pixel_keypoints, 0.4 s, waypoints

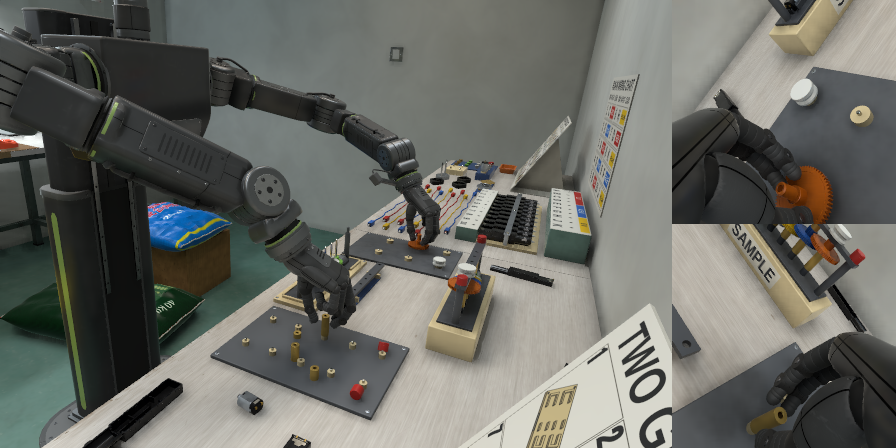R -16 135 634, -6 94 32, 99 8 -7, 17, tips 13 24 104, 20 54 105, 6 54 105, -8 34 55, -18 33 50. L 190 33 1001, -5 94 33, -70 -27 66, 19, tips 13 -24 104, 20 -55 105, 5 -55 105, -9 -34 55, -18 -33 50. Base. Camera 377, 6 -94 -33

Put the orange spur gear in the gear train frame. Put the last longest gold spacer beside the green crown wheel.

R493522500478635499500639500t499504500i500497500m500496500r500500500l500500500 L587445500575517497587524502t500496500i500503500m500504500r500501499l500500500 B500500500
